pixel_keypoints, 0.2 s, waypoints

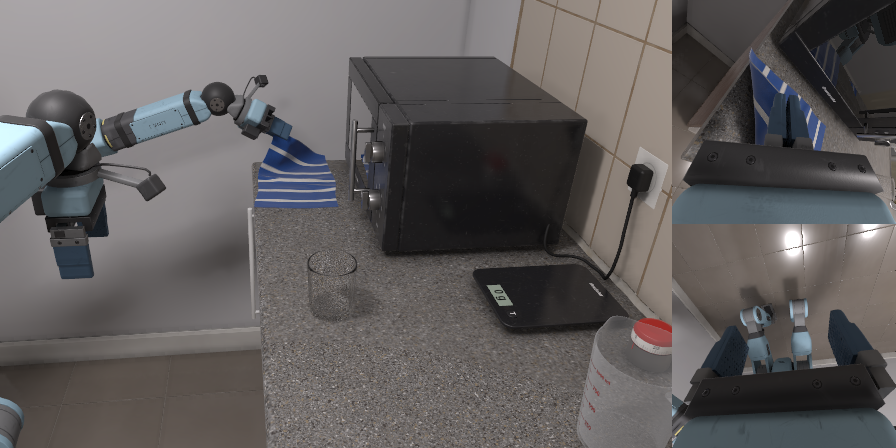R -332 31 817, -3 88 48, 14 48 -87, 94. L -124 -221 1480, 85 39 35, 42 -9 -90, 2. Camera 617, 3 -88 -48

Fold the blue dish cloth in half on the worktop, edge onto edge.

R235409500 L418323463462366465460363470
